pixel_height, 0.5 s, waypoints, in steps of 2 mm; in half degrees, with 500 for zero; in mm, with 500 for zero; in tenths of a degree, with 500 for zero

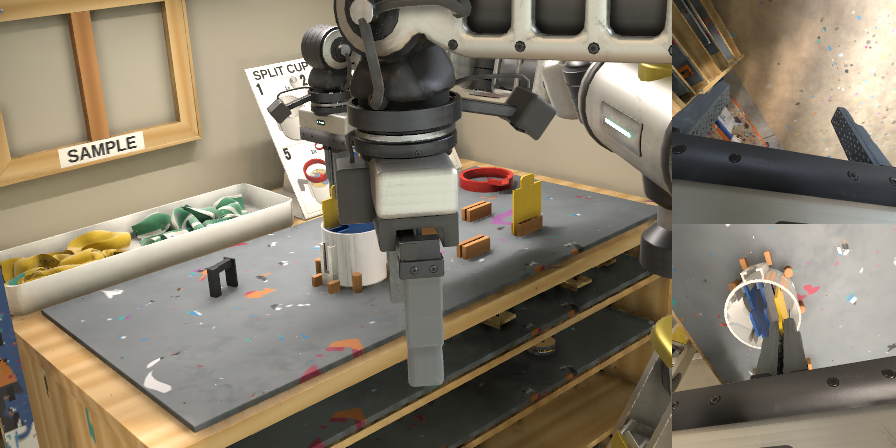R -22 377 1215, 0 100 0, -63 0 78, 2. L 34 257 522, 0 100 0, 4 0 -100, 110. Base. Camera 1377, -2 33 94, 100 7 0

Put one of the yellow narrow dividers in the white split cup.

R340213481500500500498 L412320560 B500500500
